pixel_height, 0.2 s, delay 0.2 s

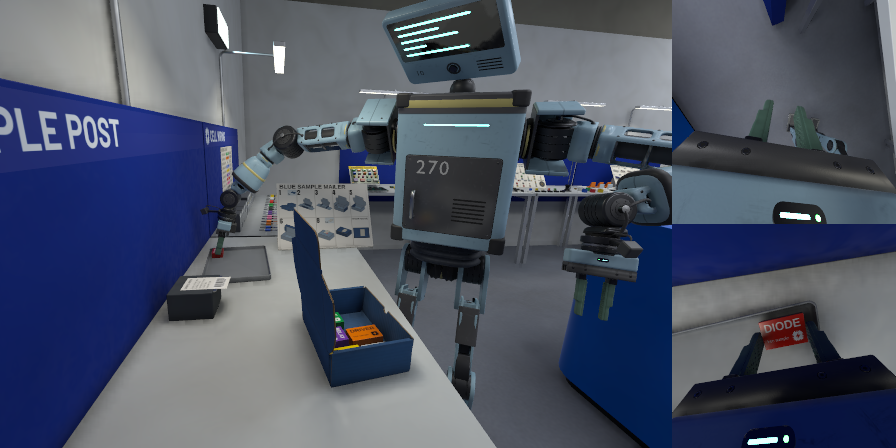R -448 428 1221, -25 97 -6, -26 -1 97, 60. L 529 321 599, -12 96 -24, -91 0 42, 30. Base. Camera 460, 1 25 97, 100 -3 0

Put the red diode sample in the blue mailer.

R218245042500500500495 B500500500
